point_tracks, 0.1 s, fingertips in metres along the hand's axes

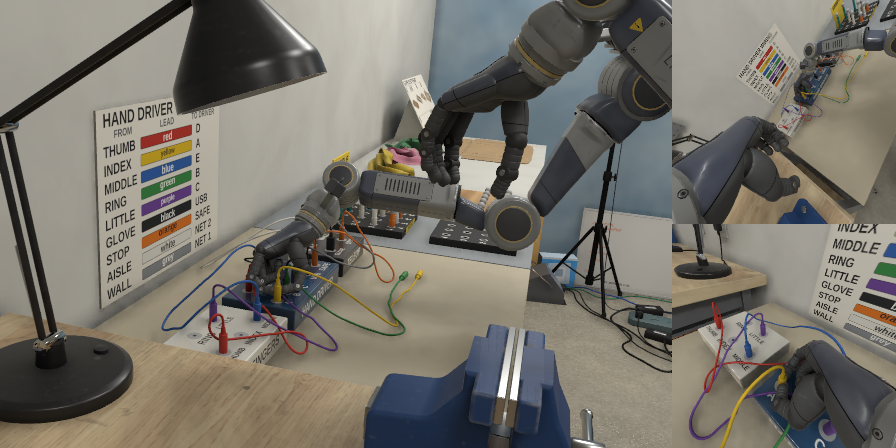R -99 122 1185, 0 97 -26, -99 -4 -15, 1, tips 19 35 106, 19 57 108, 7 45 62, -10 43 56, -22 42 51. L 150 -49 779, -12 96 26, 69 26 -67, 47, tips 15 -16 124, 21 -78 125, 4 -78 126, -12 -78 122, -27 -80 110. Base. Camera 500, 6 -96 -28
0: (276.8, 226.8, 1.216)
1: (281.7, 297.0, 1.187)
2: (269.1, 296.8, 1.184)
3 thumb: (0.019, 0.035, 0.106)
4 index: (0.019, 0.057, 0.108)
5 middle: (0.007, 0.045, 0.062)
6 ring: (-0.010, 0.043, 0.056)
7 little: (-0.022, 0.042, 0.051)
10: (492.1, 66.0, 0.748)
11: (499.2, 185.0, 0.757)
12: (448.5, 171.3, 0.802)
13 thumb: (0.015, -0.016, 0.124)
14 index: (0.021, -0.078, 0.125)
15 middle: (0.004, -0.078, 0.126)
16 ring: (-0.012, -0.078, 0.122)
17 little: (-0.027, -0.080, 0.110)
base: (0.000, 0.000, 0.000)

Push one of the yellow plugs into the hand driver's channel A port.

0: (275.4, 227.3, 1.216)
1: (281.0, 297.6, 1.187)
2: (268.9, 297.5, 1.184)
3 thumb: (0.020, 0.055, 0.094)
4 index: (0.023, 0.038, 0.095)
6 ring: (-0.011, 0.044, 0.055)
7 little: (-0.021, 0.042, 0.051)
10: (490.0, 66.2, 0.749)
11: (497.4, 185.1, 0.757)
12: (446.6, 171.5, 0.802)
16 ring: (-0.013, -0.078, 0.122)
17 little: (-0.027, -0.080, 0.109)
